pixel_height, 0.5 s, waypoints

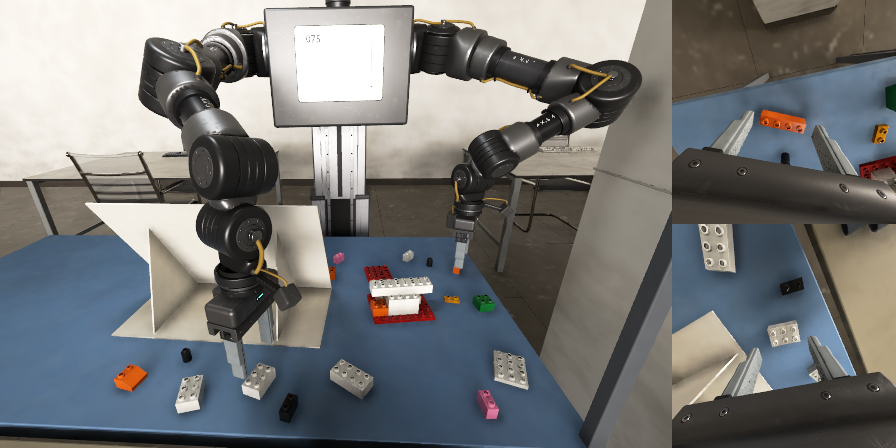R -135 365 372, 0 100 0, -35 0 -94, 62. L 319 396 723, 0 100 0, -47 0 -88, 78. Base. Camera 436, -1 38 92, 100 2 0

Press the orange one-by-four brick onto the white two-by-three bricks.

R253350070 L459261018500500500500 B500500500
